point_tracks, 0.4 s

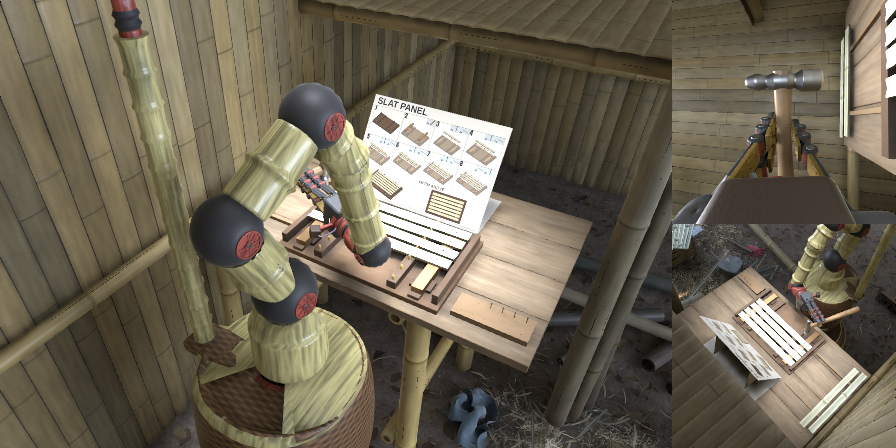R -83 -110 1342, -59 -60 54, -6 70 72, 22. Base. Camera 1713, -2 -80 -61
0: (330.2, 207.1, 1.278)
1: (302.2, 172.8, 1.327)
2: (302.0, 185.4, 1.357)
base: (0.000, 0.000, 0.000)

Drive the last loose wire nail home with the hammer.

0: (337.3, 206.9, 1.273)
1: (308.7, 176.4, 1.332)
2: (308.6, 182.7, 1.347)
